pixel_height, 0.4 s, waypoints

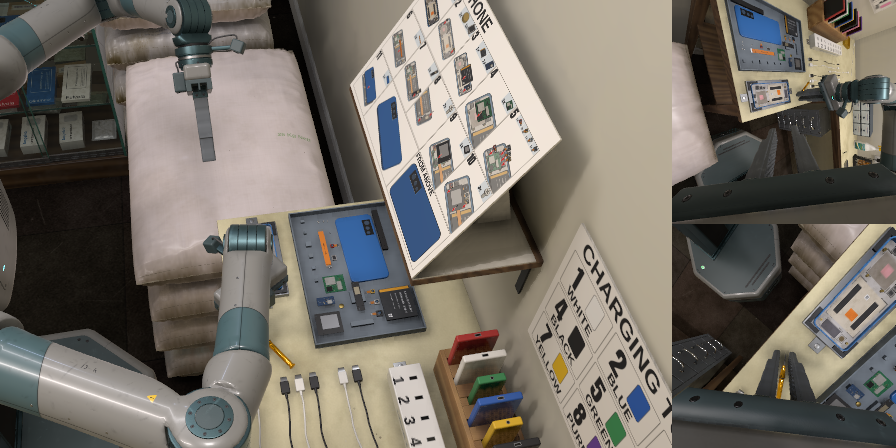R -95 1207 692, 0 100 0, 71 0 70, 16. L -195 1032 967, 15 71 -69, 15 -71 -69, 26. Base. Camera 1219, 4 79 62, 100 -5 0

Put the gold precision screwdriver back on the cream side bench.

R254319043 B500500500
